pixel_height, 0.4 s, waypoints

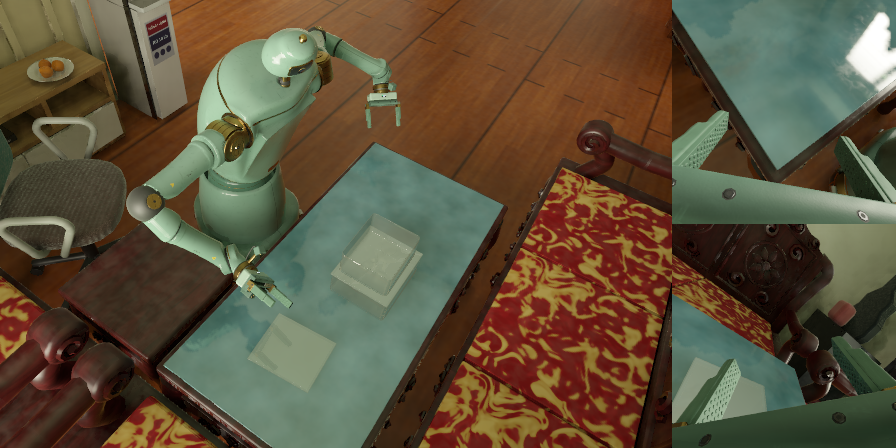R -61 1177 682, 74 -2 -67, -42 -80 -44, 95. L 292 1237 1552, 14 71 -69, -98 0 -20, 110. Camera 1354, 6 77 63, 100 -8 0

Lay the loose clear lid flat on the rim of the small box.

R282311157526521493506 L383123117
